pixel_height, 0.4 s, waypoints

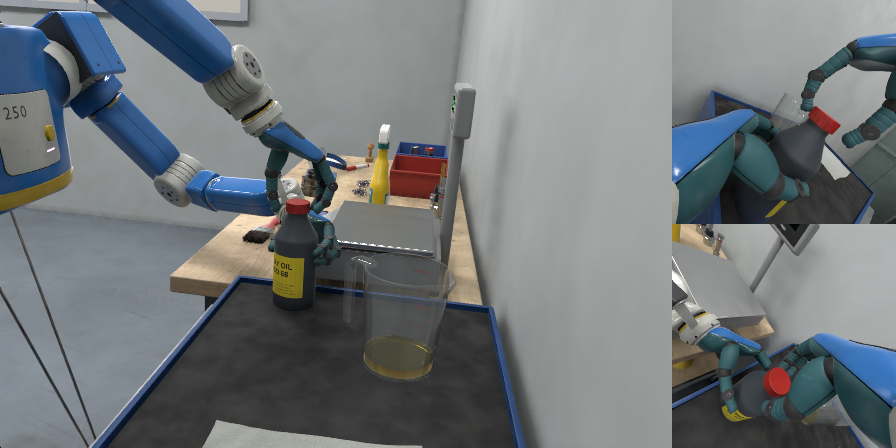R -47 256 909, 0 100 0, 97 0 23, 50, tips 16 14 124, 21 78 125, 5 79 125. L -44 338 914, -33 20 -92, -94 0 34, 64, tips 15 -7 125, 21 -86 126, 4 -87 125. Camera 433, 2 30 95, 100 -6 0

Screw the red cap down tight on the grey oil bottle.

R296203176500500500487t500508500i500496500m500494500 L295249095500500500486t502466495i499522498m500512499
